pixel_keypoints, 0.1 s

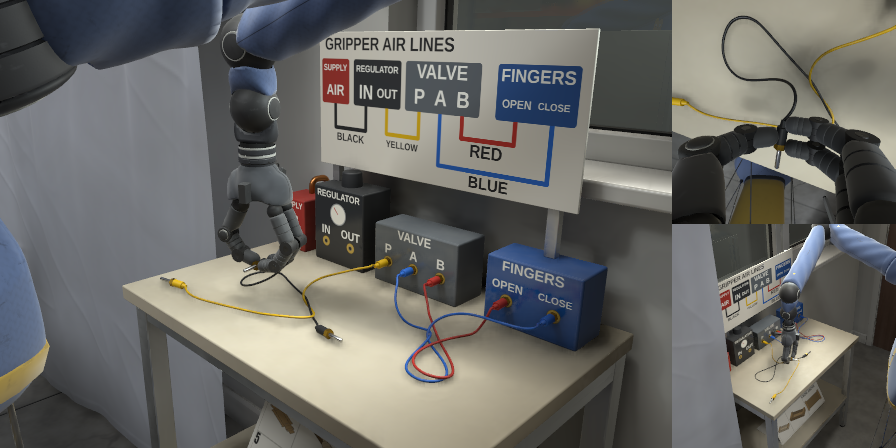R -123 71 1026, 1 95 31, 91 12 -40, 7, tips 0 -18 159, 15 11 161, -15 12 161. Camera 447, -1 -96 -29

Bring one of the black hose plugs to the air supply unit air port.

R420453520421551521427555518t500509495i500492496m500492496
